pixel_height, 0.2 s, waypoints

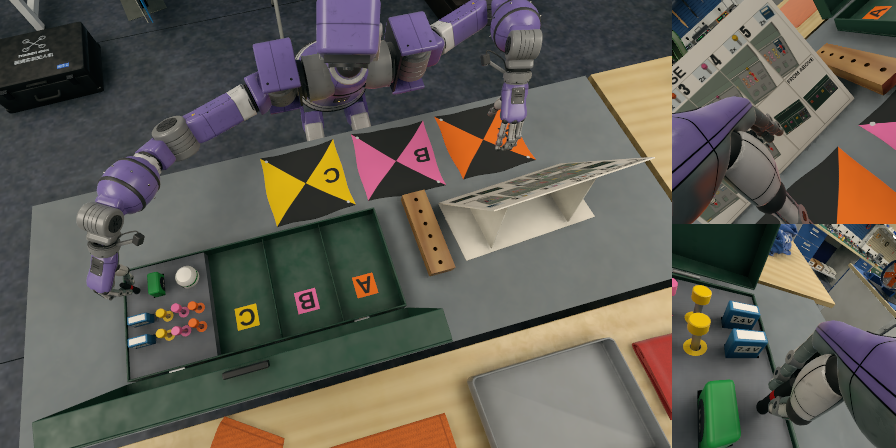R -565 933 207, 1 100 -4, -39 -3 -92, 7, tips 15 33 125, 25 55 126, 6 56 125, -10 43 56. L 434 871 639, 0 100 0, -6 0 100, 96, tips 15 12 123, 21 -106 124, 4 -106 125, -13 -107 122. Base. Camera 1022, -2 93 38, 100 2 0

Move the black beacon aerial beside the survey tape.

R127287083500500500493t504513496i497489496m500497499r500500500 B500500500
